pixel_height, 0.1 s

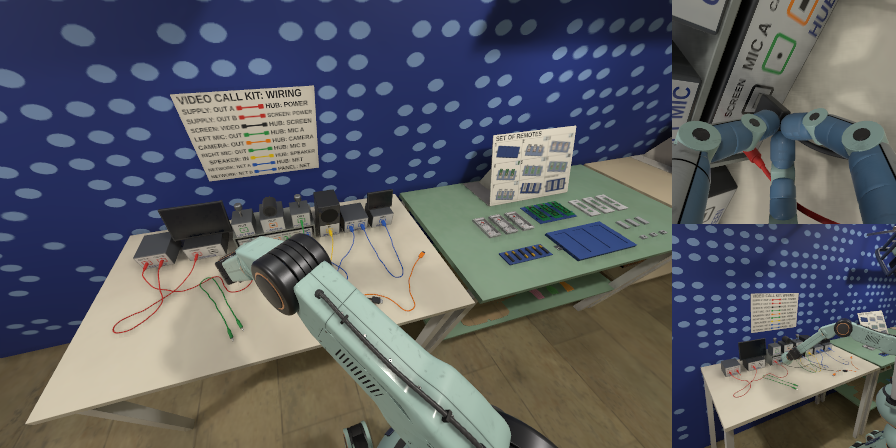R -315 689 563, -10 64 76, 10 77 -63, 2, tips 0 -12 146, 8 2 142, -6 3 142. Base. Head -14 44. Camera 731, 0 69 72, 100 0 0

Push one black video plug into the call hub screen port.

R255250042515500503498t500497502i490497494m509497495 B500500500
